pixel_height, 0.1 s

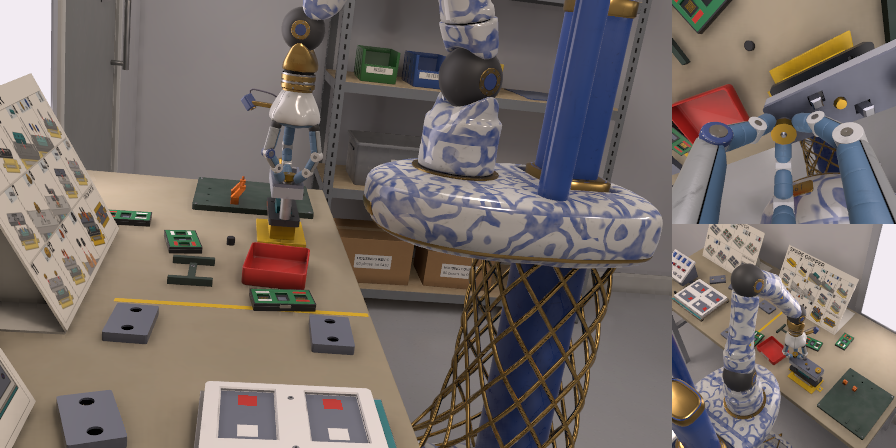R -49 303 1293, 0 100 0, 76 0 66, 20, tips 0 -18 146, 16 9 146, -16 8 146. Base. Camera 426, 3 29 96, 99 -12 0

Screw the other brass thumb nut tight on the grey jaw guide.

R288173123500499500486t500507497i492496496m507495497 B500500500
